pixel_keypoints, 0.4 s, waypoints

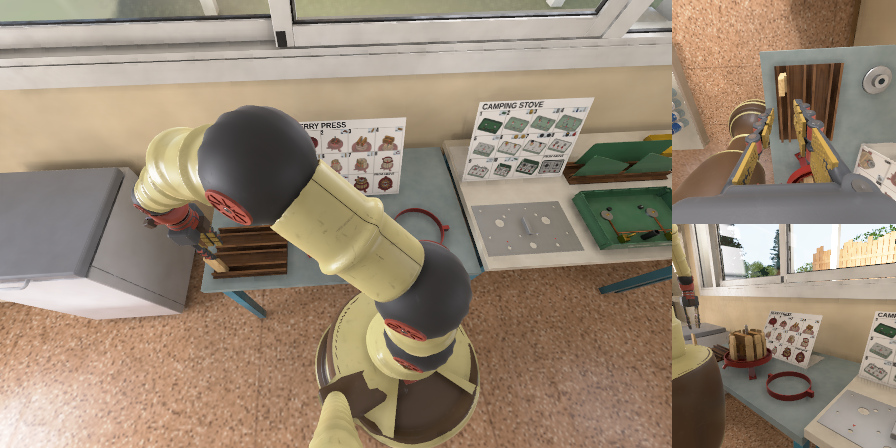R -364 72 799, 1 47 88, -7 -88 47, 32. Base. Camera 1706, 1 -47 -88

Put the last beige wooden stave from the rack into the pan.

R345513505364552505366528504 B500500500
